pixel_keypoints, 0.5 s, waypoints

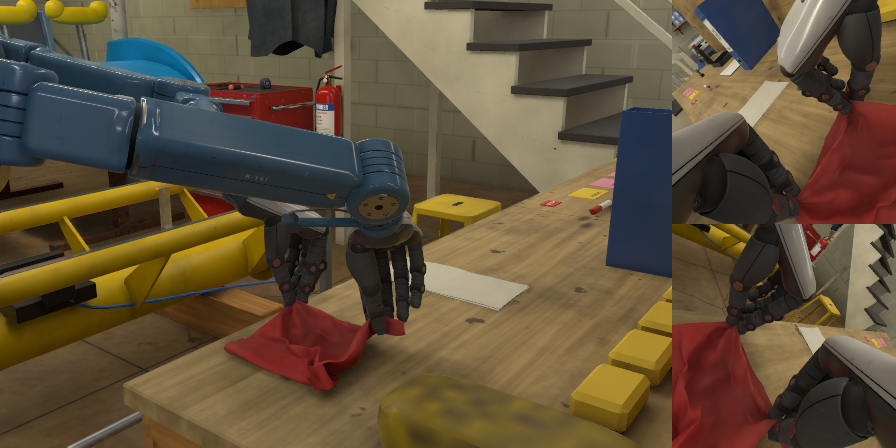R 62 141 1059, 13 94 31, 3 -31 95, 0, tips 19 54 178, 30 72 179, 6 70 179, -18 70 173, -39 73 155. L -64 115 1162, 1 96 28, -92 13 -38, 0, tips 19 -54 178, 30 -71 178, 6 -71 179, -18 -70 173, -39 -73 155. Camera 1345, -1 -96 -28

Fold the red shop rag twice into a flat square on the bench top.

R524490474t503518495i499491497m501495497r500500500l500500500 L451466478445573478460570479t505468488i498516494m501508496r500500500l500499500
